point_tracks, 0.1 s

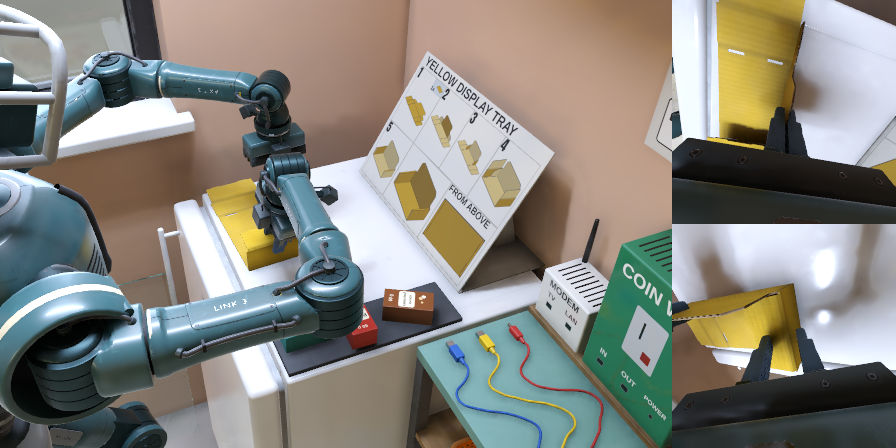R -115 26 1297, -17 52 83, 42 81 -42, 32. L -117 -76 1387, 0 78 63, 90 -28 34, 1. Base. Camera 893, 1 -78 -63
0: (280.2, 201.8, 1.197)
1: (267.9, 226.0, 1.308)
2: (278.6, 248.8, 1.286)
10: (272.5, 132.5, 1.311)
11: (280.8, 183.1, 1.390)
12: (270.9, 185.9, 1.383)
base: (0.000, 0.000, 0.000)

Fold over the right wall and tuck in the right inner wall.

0: (273.0, 196.9, 1.206)
1: (266.9, 226.1, 1.315)
2: (277.8, 247.3, 1.289)
10: (273.1, 135.5, 1.313)
11: (280.8, 185.9, 1.393)
12: (271.5, 188.5, 1.386)
